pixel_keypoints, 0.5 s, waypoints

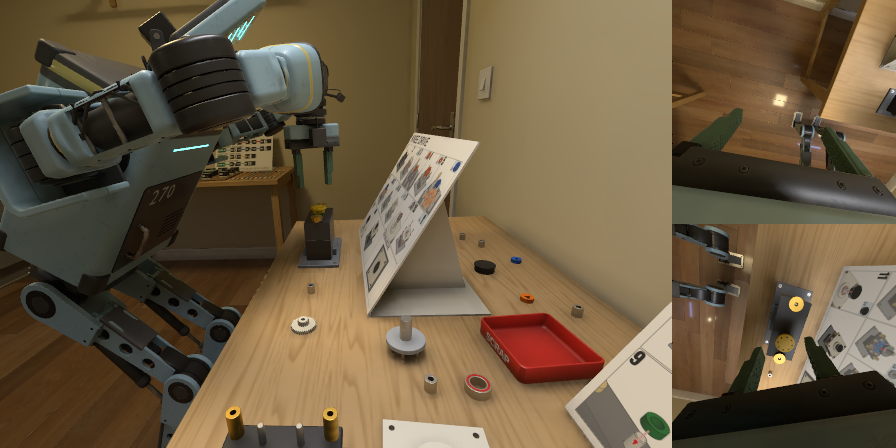R -48 -98 707, 5 95 31, 90 -17 40, 56. L -61 -294 1087, 5 95 30, -5 31 -95, 110. Base. Camera 297, -5 -95 -30

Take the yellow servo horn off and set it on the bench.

R474364486461448512495446462 B500500500
